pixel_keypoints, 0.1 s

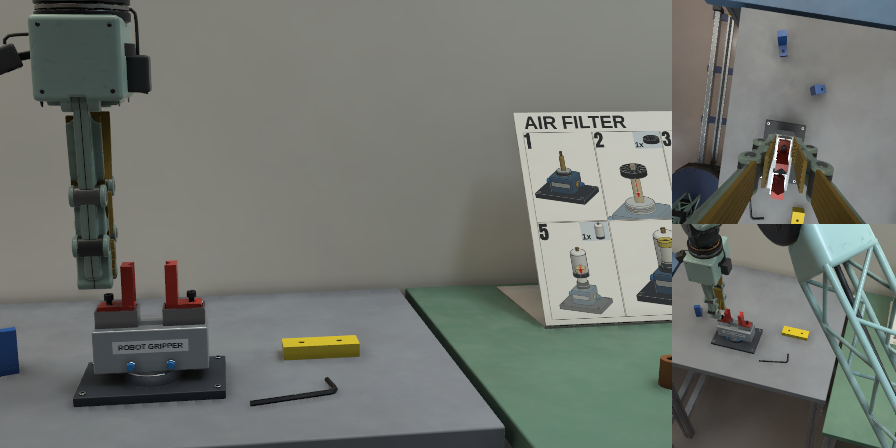R -243 37 828, 0 98 19, -15 -19 97, 28. Camera 336, 0 -98 -20

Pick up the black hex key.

R269318500269500485272493486
